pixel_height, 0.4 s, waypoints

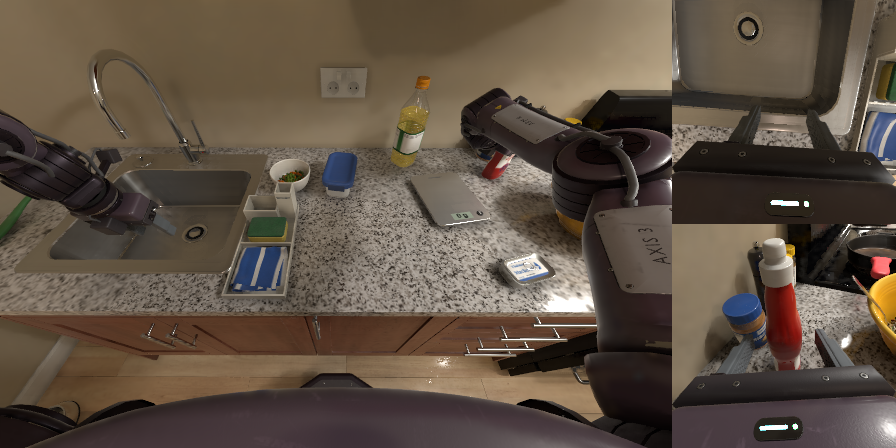R 524 371 628, 79 42 45, 49 0 -87, 80. L -410 398 313, 0 97 26, 100 0 0, 60. Base. Head 0 50. Camera 499, 0 77 64, 100 0 0

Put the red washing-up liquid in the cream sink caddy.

R509144112500499500500 L153229102 B500500500
